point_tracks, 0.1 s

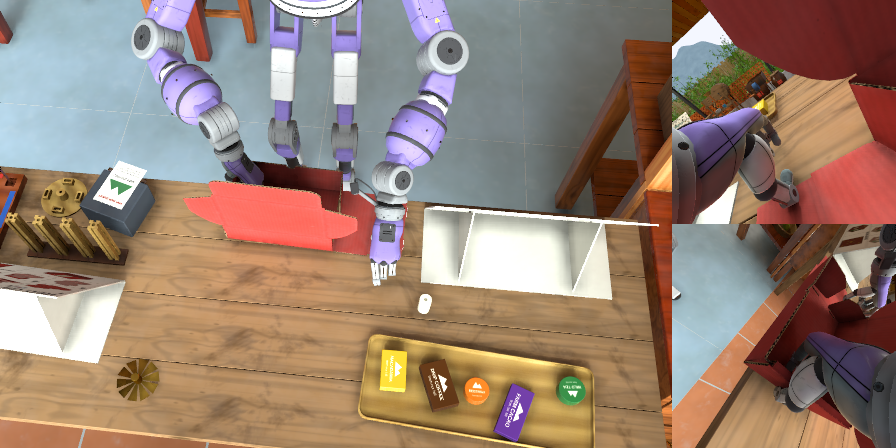R -235 -66 1569, -41 62 67, 90 39 20, 1, tips 17 35 122, 18 58 125, 7 45 63, -10 43 56. L 95 107 1492, -1 65 76, 10 -75 65, 25, tips 16 -19 106, 16 -76 107, 6 -44 75, -10 -40 66. Base. Camera 2142, -2 -48 -88
0: (252.8, 160.8, 1.489)
1: (232.0, 193.5, 1.567)
2: (240.3, 197.0, 1.572)
3: (0.017, 0.035, 0.122)
4: (0.018, 0.058, 0.125)
5: (0.007, 0.045, 0.063)
6: (-0.010, 0.043, 0.056)
10: (379.9, 236.2, 1.401)
11: (377.4, 262.2, 1.506)
12: (376.3, 278.2, 1.477)
13: (0.016, -0.019, 0.106)
14: (0.016, -0.076, 0.107)
15: (0.006, -0.044, 0.075)
16: (-0.010, -0.040, 0.066)
base: (0.000, 0.000, 0.000)

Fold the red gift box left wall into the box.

0: (252.6, 157.0, 1.496)
1: (231.4, 189.3, 1.574)
2: (239.2, 192.7, 1.579)
3: (0.017, 0.044, 0.120)
4: (0.020, 0.040, 0.117)
10: (383.5, 229.9, 1.413)
11: (380.9, 255.8, 1.519)
12: (379.9, 272.3, 1.488)
13: (0.016, -0.017, 0.106)
15: (0.006, -0.044, 0.074)
